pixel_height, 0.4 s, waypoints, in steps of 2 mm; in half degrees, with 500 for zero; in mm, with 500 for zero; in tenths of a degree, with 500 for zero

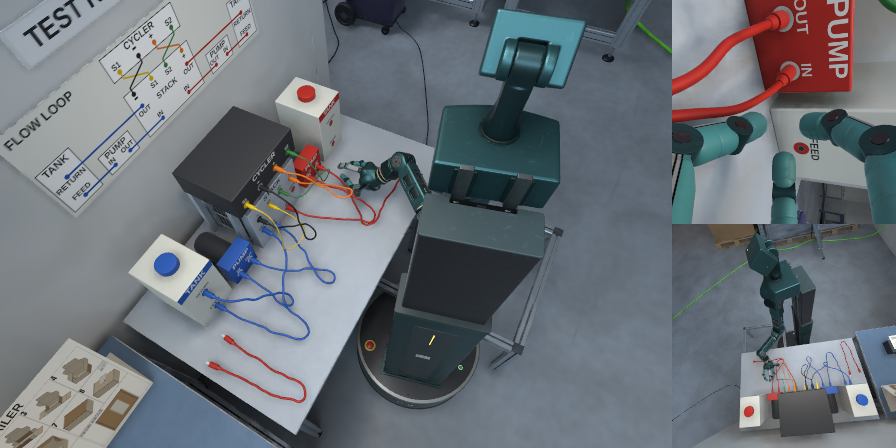R -45 1172 907, -80 30 53, 14 -75 64, 28, tips 0 -23 153, 19 11 152, -19 11 152. Base. Camera 2055, -6 86 50, 100 6 0

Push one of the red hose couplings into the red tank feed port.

R369146450500500500501t500501500i500500500m500500500 B500500500
